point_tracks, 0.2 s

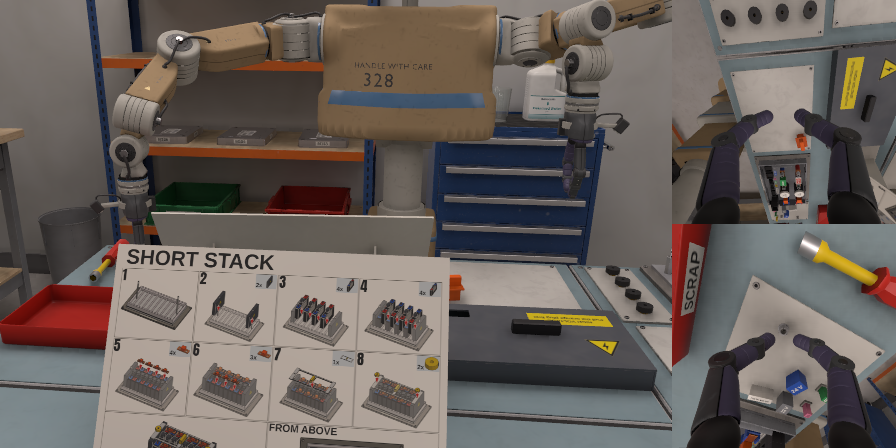R -417 72 1310, -1 95 32, -35 -30 89, 20, tips 0 -18 146, 0 18 146. L 456 -71 1194, -1 95 32, -13 32 -94, 24, tips 0 20 146, 0 -20 146. Base. Camera 537, 1 -95 -32
0: (134.3, 203.0, 1.272)
1: (140.4, 260.2, 1.292)
2: (139.1, 253.7, 1.328)
3: (0.000, -0.018, 0.146)
4: (0.000, 0.018, 0.146)
10: (577.8, 125.1, 1.155)
11: (572.1, 189.7, 1.173)
12: (567.0, 183.8, 1.214)
13: (0.000, 0.020, 0.146)
14: (0.000, -0.020, 0.146)
base: (0.000, 0.000, 0.000)

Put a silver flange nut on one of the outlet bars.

0: (134.6, 204.3, 1.273)
1: (140.5, 261.5, 1.293)
2: (139.7, 254.9, 1.329)
3: (0.000, -0.019, 0.146)
4: (0.000, 0.019, 0.146)
10: (577.7, 125.0, 1.155)
11: (572.0, 189.6, 1.173)
12: (566.9, 183.7, 1.215)
14: (0.000, -0.021, 0.146)
